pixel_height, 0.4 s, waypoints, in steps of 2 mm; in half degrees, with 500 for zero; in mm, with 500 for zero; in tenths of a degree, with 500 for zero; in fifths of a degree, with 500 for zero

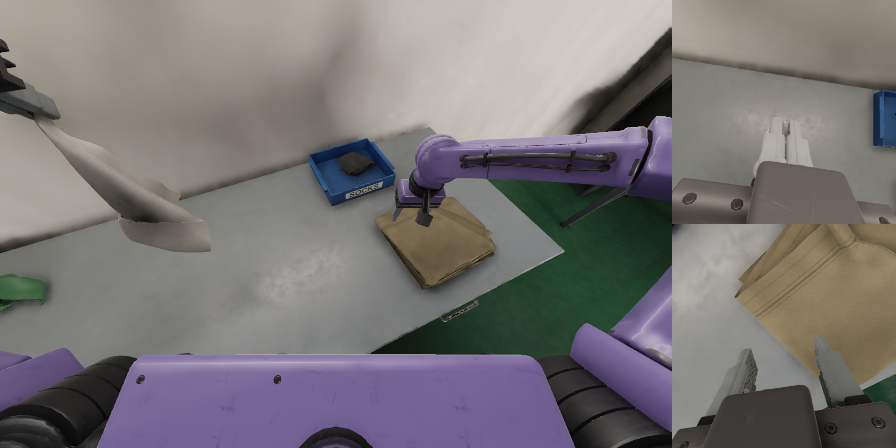R 190 490 343, 0 100 9, 100 0 -1, 60. L -395 165 290, -23 79 57, 93 0 37, 5. Base. Head 0 57. Camera 1452, 0 84 54, 100 0 0

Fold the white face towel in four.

R406214481 L036106644500500500501 B500500500
